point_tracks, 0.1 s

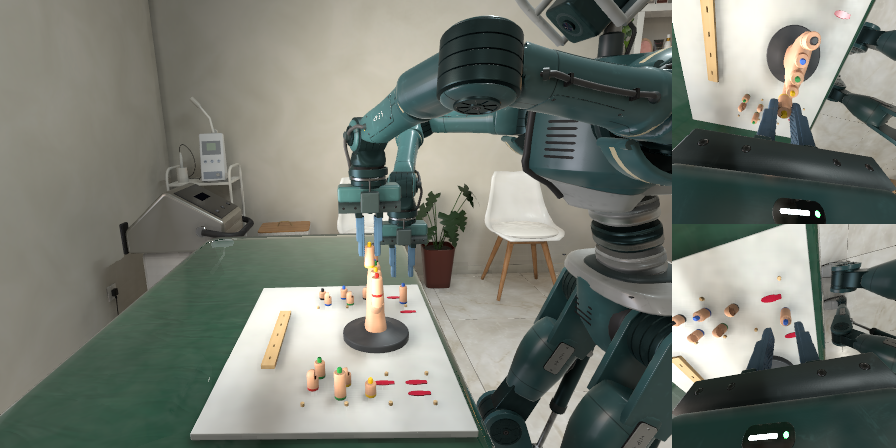R 159 114 1019, 3 97 23, 100 -2 -4, 29. L 62 46 793, 3 97 23, 100 -3 -2, 18. Base. Camera 452, -4 -97 -24
0: (401.2, 221.6, 0.992)
1: (390.7, 270.5, 1.020)
2: (411.4, 270.1, 1.018)
10: (367.5, 183.9, 0.765)
11: (378.6, 247.5, 0.792)
12: (358.3, 248.0, 0.793)
base: (0.000, 0.000, 0.000)

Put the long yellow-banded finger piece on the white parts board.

0: (394.8, 204.0, 0.973)
1: (383.2, 254.4, 1.001)
2: (406.8, 253.9, 0.999)
10: (349.0, 192.6, 0.745)
11: (358.9, 257.4, 0.773)
12: (342.3, 257.9, 0.774)
